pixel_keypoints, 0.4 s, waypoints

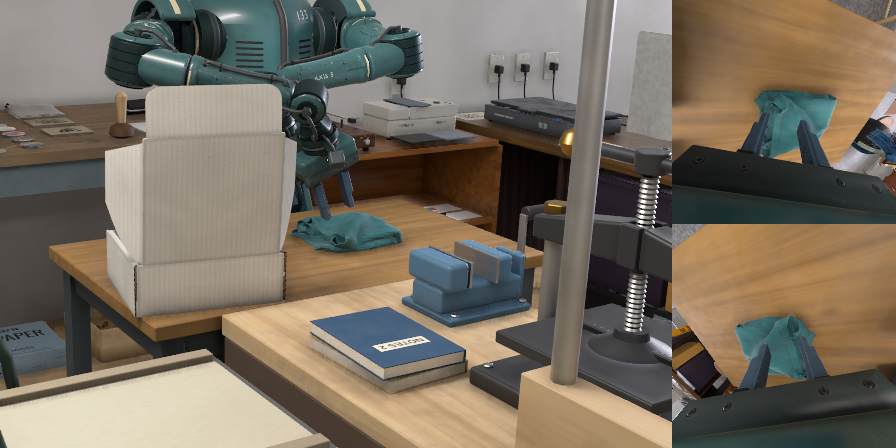R 1 -32 1870, 22 82 52, -80 46 -38, 39. L -61 -58 1963, 32 88 35, 81 -45 38, 39. Base. Camera 561, 4 -96 -27

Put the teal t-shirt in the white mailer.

R525351520543437516513451512 L483331519508418515479431511 B500500500
